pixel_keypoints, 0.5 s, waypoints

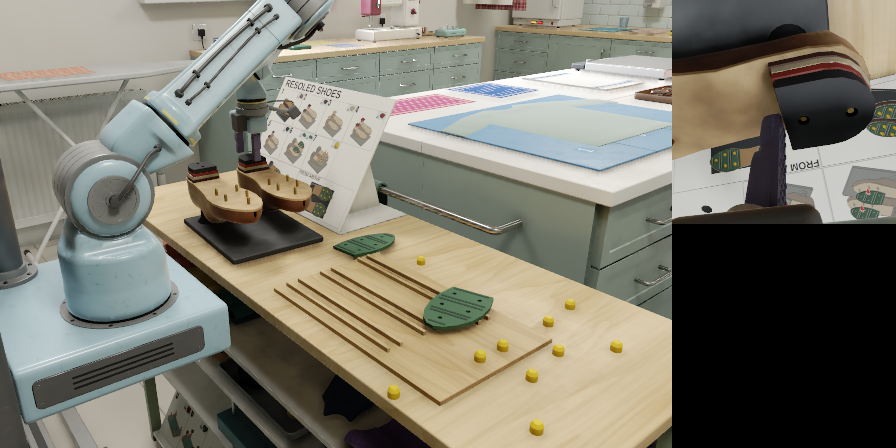R -175 -150 1333, 1 92 39, -55 -32 77, 72. Base. Camera 1258, -1 -93 -37

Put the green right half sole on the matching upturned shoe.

R427303465441396465421382467 B500500500
